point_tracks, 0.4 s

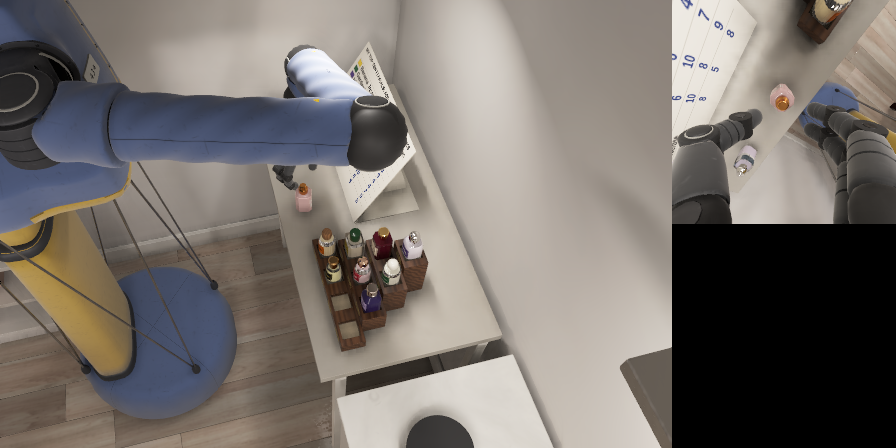R -91 -137 1656, -3 57 82, -71 57 -42, 57, tips 0 -41 177, 15 39 178, -15 39 178. Base. Camera 1456, 1 -55 -83
0: (299.9, 140.2, 1.557)
1: (311.3, 163.5, 1.672)
2: (289.8, 179.1, 1.639)
3: (0.000, -0.041, 0.177)
4: (0.015, 0.039, 0.178)
5: (-0.015, 0.039, 0.178)
base: (0.000, 0.000, 0.000)

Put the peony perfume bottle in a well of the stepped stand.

0: (299.7, 139.9, 1.561)
1: (307.9, 161.7, 1.679)
2: (293.3, 181.3, 1.637)
4: (0.015, 0.040, 0.178)
5: (-0.015, 0.040, 0.178)
